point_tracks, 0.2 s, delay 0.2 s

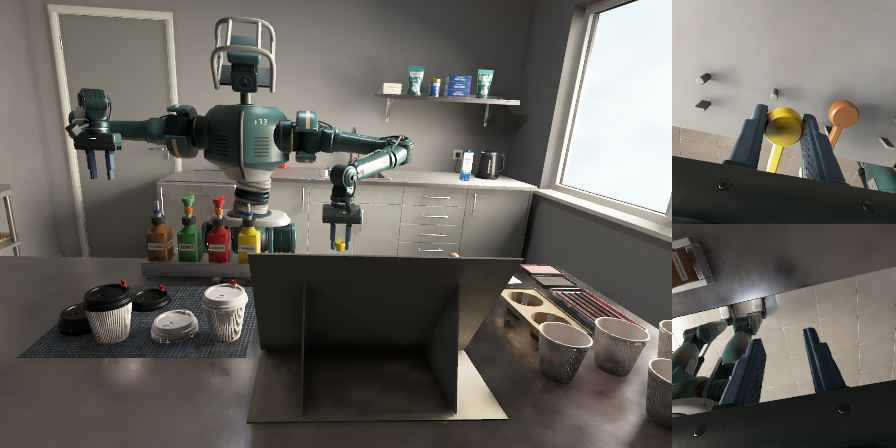R -684 -143 1143, -5 96 27, -100 -3 -8, 36. L 12 64 1169, -5 96 27, -100 -3 -8, 31. Base. Camera 467, 5 -96 -27
0: (96.3, 132.0, 1.110)
1: (111.2, 174.3, 1.145)
2: (91.3, 173.6, 1.140)
10: (341.0, 205.2, 1.136)
11: (330.5, 244.1, 1.167)
12: (347.3, 244.4, 1.171)
base: (0.000, 0.000, 0.000)

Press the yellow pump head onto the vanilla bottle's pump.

0: (96.2, 132.0, 1.110)
1: (111.1, 174.4, 1.145)
2: (91.2, 173.7, 1.140)
10: (320.1, 185.2, 1.114)
11: (315.2, 225.5, 1.146)
12: (322.1, 225.7, 1.148)
